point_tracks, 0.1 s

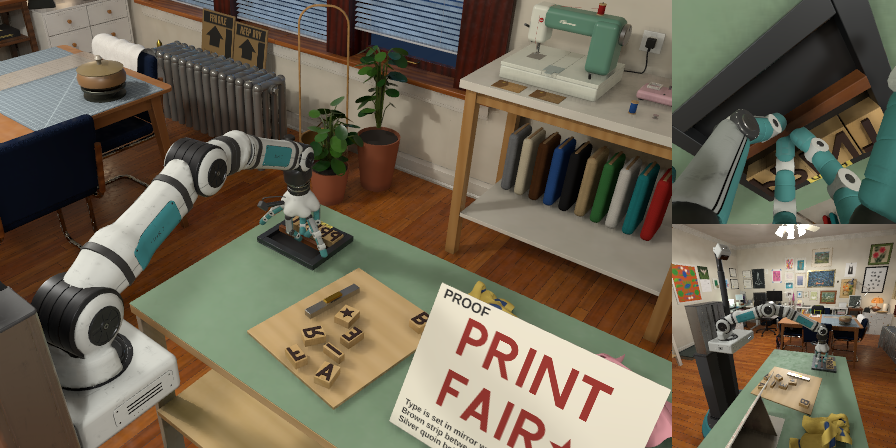R -94 29 1767, 2 79 61, 63 -48 61, 10, tips 0 -10 147, 111 -36 129, 8 12 148, -7 12 148, -111 -36 129. Base. Camera 1044, 1 -83 -56
0: (298.5, 198.0, 1.694)
1: (297.1, 236.2, 1.758)
2: (304.4, 230.9, 1.776)
3: (0.000, -0.010, 0.147)
4: (0.111, -0.036, 0.129)
5: (0.008, 0.012, 0.148)
6: (-0.007, 0.012, 0.148)
7: (-0.111, -0.036, 0.129)
base: (0.000, 0.000, 0.000)

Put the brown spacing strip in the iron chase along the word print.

0: (297.8, 199.1, 1.697)
1: (298.0, 236.6, 1.764)
2: (302.8, 233.0, 1.776)
3: (0.000, 0.007, 0.136)
4: (0.111, -0.036, 0.130)
5: (0.004, 0.000, 0.142)
6: (-0.003, 0.000, 0.142)
7: (-0.111, -0.036, 0.130)
